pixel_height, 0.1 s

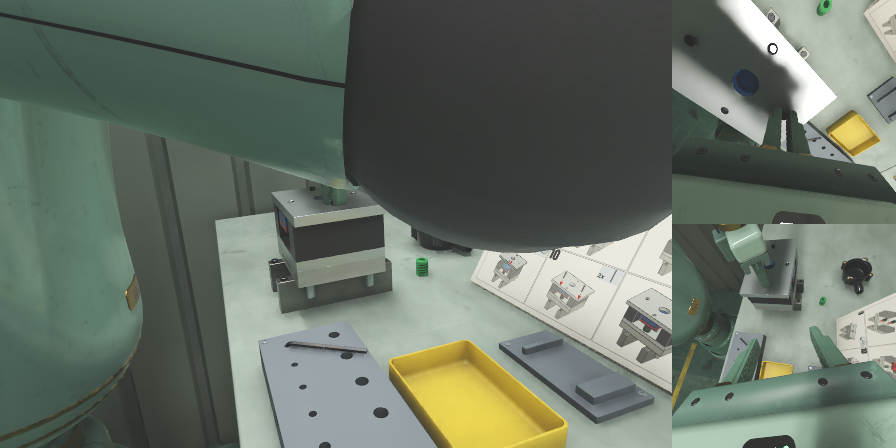R 129 40 420, -41 70 58, 81 0 58, 70. L -10 118 555, 0 100 0, 74 0 -67, 8. Base. Camera 287, -2 27 96, 100 7 0

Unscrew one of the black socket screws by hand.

R464138248 L332195170500501500492 B500500500
